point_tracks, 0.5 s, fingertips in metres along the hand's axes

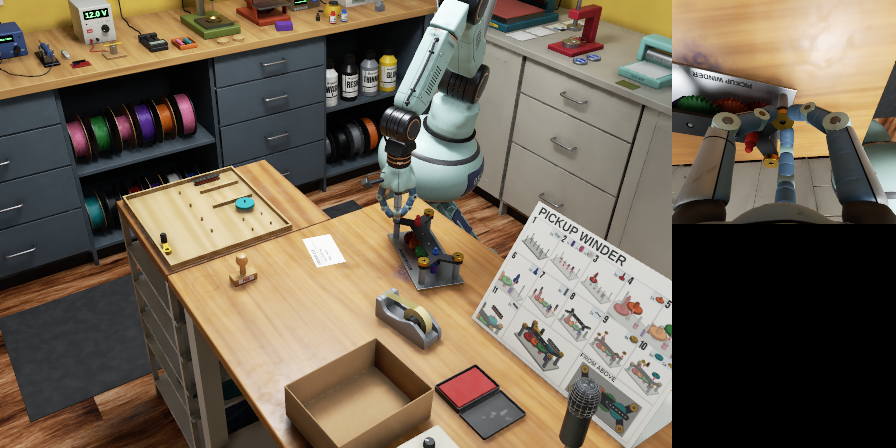R 155 -26 1716, 1 82 57, 6 -57 82, 18, tips 0 -17 146, 14 4 145, -14 13 146. Base. Camera 1824, 1 -83 -56
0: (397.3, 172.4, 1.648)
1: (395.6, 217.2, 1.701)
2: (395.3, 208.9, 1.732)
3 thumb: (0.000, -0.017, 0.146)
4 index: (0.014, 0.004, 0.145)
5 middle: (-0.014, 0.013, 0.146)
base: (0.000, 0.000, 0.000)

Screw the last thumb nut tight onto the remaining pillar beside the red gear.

0: (398.0, 172.1, 1.647)
1: (396.3, 218.8, 1.693)
2: (396.0, 206.7, 1.739)
3 thumb: (0.000, -0.025, 0.146)
4 index: (0.023, 0.012, 0.146)
5 middle: (-0.023, 0.015, 0.146)
